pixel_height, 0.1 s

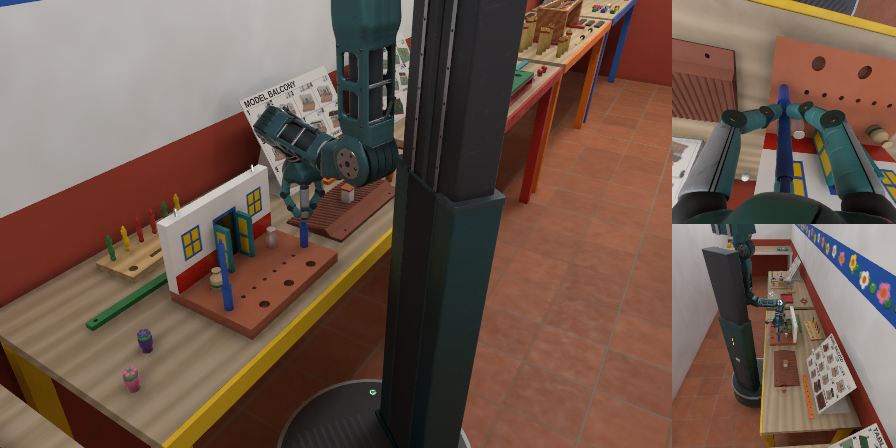R -73 652 1102, -1 100 0, -79 -1 -61, 8, tips 0 -12 152, 10 6 152, -11 6 151. Base. Camera 774, 0 53 85, 100 0 0

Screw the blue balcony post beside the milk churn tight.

R302212123499534500492t500509495i490494494m510494494 B500500500
